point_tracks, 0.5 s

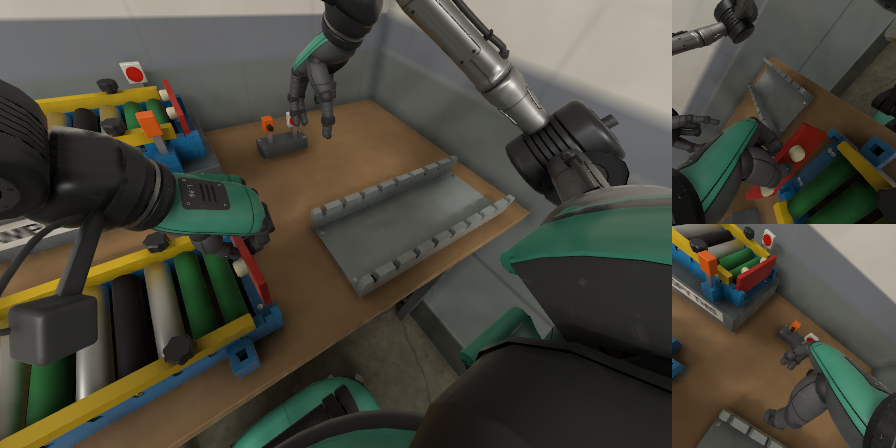R -41 -177 427, -4 79 61, -60 -51 62, 71, tips 15 4 124, 24 89 126, 6 89 125, -10 40 66, -21 39 60. L -126 37 324, -19 48 86, -90 27 -35, 4, tips 13 -38 124, 16 -58 125, 3 -57 125, -12 -55 122, -27 -54 108. Base. Head -32 42. Camera 1247, 9 -63 -77
0: (309.8, 37.2, 0.354)
1: (326.4, 129.5, 0.399)
2: (298.8, 116.8, 0.456)
3: (0.015, 0.004, 0.124)
4: (0.024, 0.089, 0.126)
5: (0.006, 0.089, 0.125)
6: (-0.010, 0.040, 0.066)
7: (-0.021, 0.039, 0.060)
10: (222.8, 200.1, 0.221)
11: (231.7, 253.0, 0.320)
12: (250.1, 247.5, 0.328)
13: (0.013, -0.038, 0.124)
14: (0.016, -0.058, 0.125)
15: (0.003, -0.057, 0.125)
16: (-0.012, -0.055, 0.122)
17: (-0.027, -0.054, 0.108)
base: (0.000, 0.000, 0.000)
head: (-0.559, 0.733)

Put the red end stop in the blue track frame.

0: (309.7, 37.0, 0.354)
1: (326.4, 129.5, 0.399)
2: (298.7, 116.7, 0.455)
3: (0.015, 0.003, 0.124)
10: (219.8, 202.4, 0.221)
11: (231.0, 254.1, 0.320)
12: (246.6, 249.5, 0.327)
13: (0.015, -0.067, 0.111)
14: (0.020, -0.038, 0.116)
15: (0.005, -0.048, 0.120)
16: (-0.013, -0.054, 0.122)
